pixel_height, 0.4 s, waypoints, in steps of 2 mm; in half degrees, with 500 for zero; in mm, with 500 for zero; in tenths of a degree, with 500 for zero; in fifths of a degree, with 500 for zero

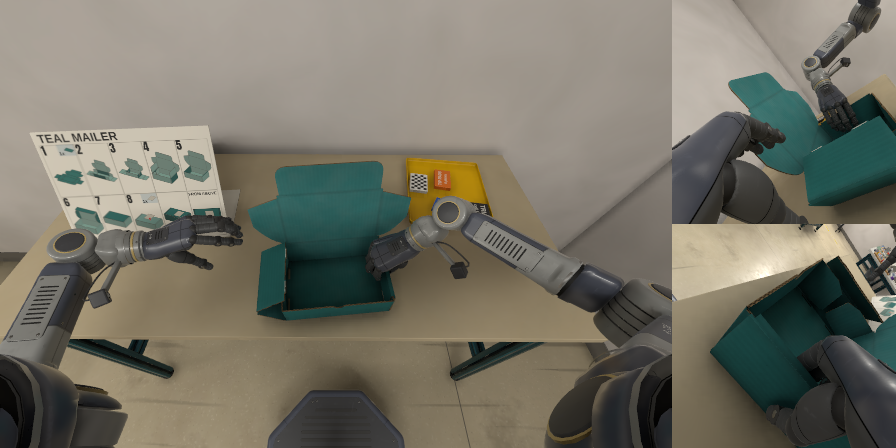R 115 612 320, -8 99 12, -95 -4 -31, 3, tips 17 36 124, 23 56 126, 4 53 124, -13 49 121, -27 51 109. L -246 497 309, 63 75 19, -72 66 -22, 96, tips 15 10 124, 21 -101 126, 4 -103 125, -12 -103 122, -28 -103 103. Base. Head 0 52. Camera 1491, 0 79 61, 100 0 0

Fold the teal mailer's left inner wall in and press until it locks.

R381273439500500500497t497532485i497482492m501491495r501496498l500500500 L231262480504511486470t500487501i500518499m500520500r500518500l500512506 B500500500
